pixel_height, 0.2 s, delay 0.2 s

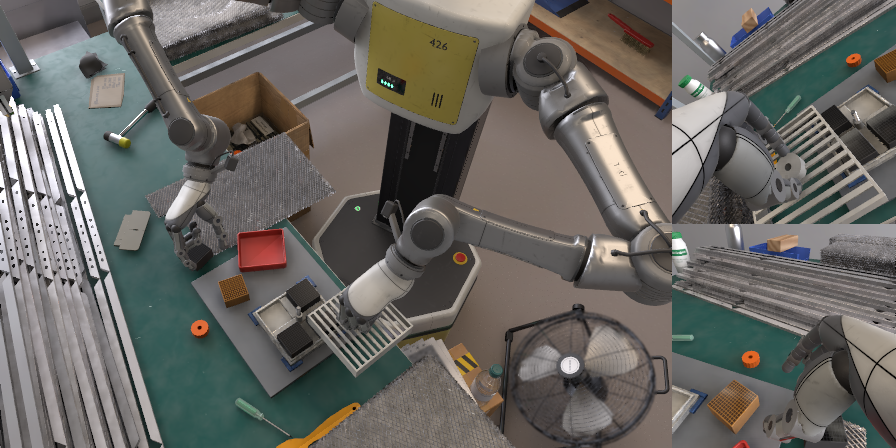R -234 939 587, 34 84 -42, -77 -1 -64, 36, tips 13 15 134, 16 87 136, 7 47 80, -11 44 71. L 65 886 427, 0 100 0, 80 0 60, 16, tips 15 -27 134, 17 -72 135, 7 -48 68, -11 -47 60. Base. Camera 1026, 2 82 58, 100 -2 0

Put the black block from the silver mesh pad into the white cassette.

R184233085501475500501t500500500i500499500m500500500r500500500 L359316141500500500485t498483495i502517495m500501501r500501500
